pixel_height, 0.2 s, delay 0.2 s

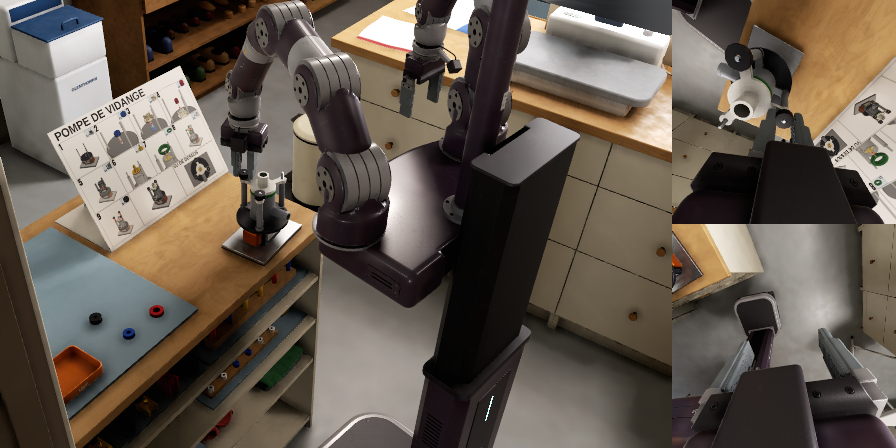R 246 850 1541, 0 100 0, 67 0 74, 94. L -150 984 1426, -1 100 1, -97 -1 23, 24. Base. Camera 1159, 4 62 78, 100 -6 0

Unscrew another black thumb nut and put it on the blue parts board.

R419103310500500500500 L244170176499442499514 B500500500
